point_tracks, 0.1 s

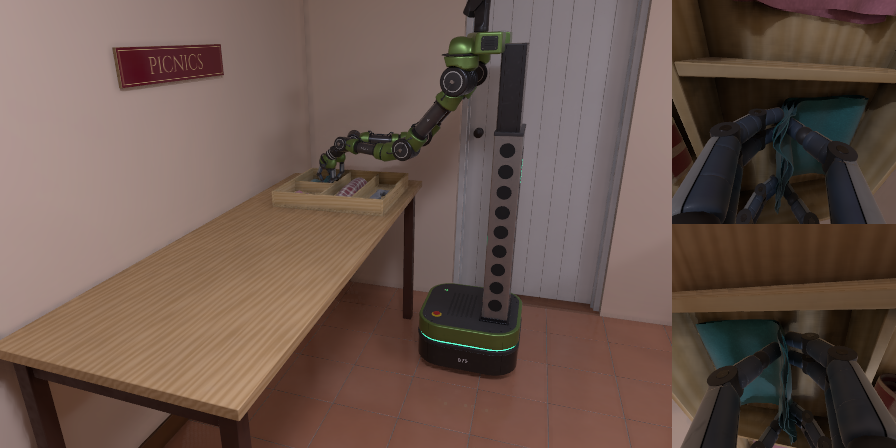R -11 -249 2685, -16 93 34, 93 25 -25, 2, tips 0 -10 145, 12 9 146, -12 8 146. L -54 -211 2578, -12 88 46, -92 -28 29, 0, tips 0 7 144, 12 -9 146, -12 -9 146. Base. Camera 726, -3 -94 -34
0: (336.6, 154.2, 2.644)
1: (331.0, 175.7, 2.688)
2: (334.9, 176.6, 2.682)
3: (0.000, -0.010, 0.145)
4: (0.012, 0.009, 0.146)
5: (-0.012, 0.008, 0.146)
10: (327.2, 159.7, 2.523)
11: (322.7, 181.2, 2.581)
12: (326.2, 182.2, 2.576)
13: (0.000, 0.007, 0.144)
14: (0.012, -0.009, 0.146)
15: (-0.012, -0.009, 0.146)
base: (0.000, 0.000, 0.000)

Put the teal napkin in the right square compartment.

0: (336.5, 153.4, 2.643)
1: (328.4, 174.3, 2.691)
2: (337.4, 176.5, 2.678)
3: (0.000, -0.026, 0.146)
4: (0.012, 0.024, 0.146)
5: (-0.012, 0.025, 0.146)
10: (327.2, 159.3, 2.523)
11: (319.8, 180.0, 2.586)
12: (329.0, 182.6, 2.571)
13: (0.000, 0.026, 0.145)
14: (0.012, -0.025, 0.147)
15: (-0.012, -0.025, 0.147)
